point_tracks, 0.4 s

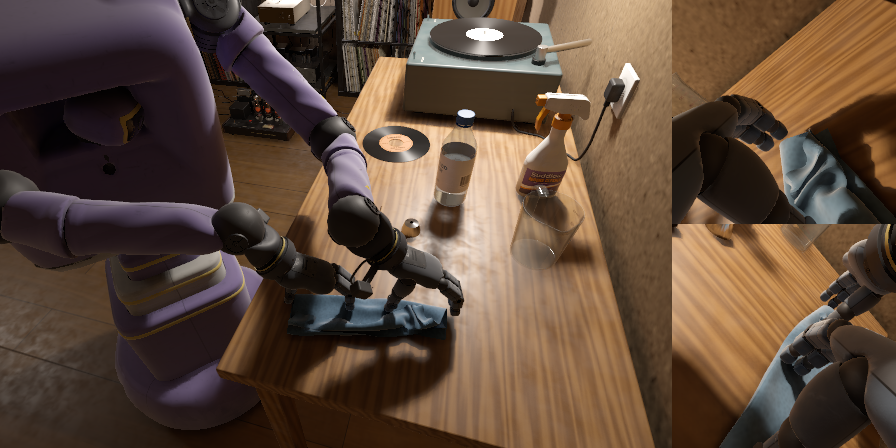R -28 124 657, 3 73 69, 100 1 -5, 83, tips 17 -11 104, 26 92 107, 7 92 107. L 138 130 637, 10 72 68, -99 5 10, 83, tips 17 11 104, 26 -92 106, 7 -92 106. Camera 566, -4 -72 -69
0: (313.2, 248.0, 0.575)
1: (287.6, 296.7, 0.660)
2: (348.9, 297.8, 0.654)
3: (0.017, -0.011, 0.104)
4: (0.026, 0.092, 0.107)
5: (0.007, 0.092, 0.107)
10: (424.5, 254.1, 0.555)
11: (388.5, 304.7, 0.642)
12: (453.0, 302.9, 0.632)
13: (0.017, 0.011, 0.104)
14: (0.026, -0.092, 0.106)
15: (0.007, -0.092, 0.106)

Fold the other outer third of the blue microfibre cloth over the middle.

0: (312.9, 249.3, 0.577)
1: (287.8, 297.8, 0.662)
2: (349.0, 298.7, 0.656)
5: (0.007, 0.092, 0.106)
10: (424.1, 255.2, 0.557)
11: (388.3, 305.5, 0.644)
12: (452.6, 303.8, 0.634)
15: (0.007, -0.091, 0.106)
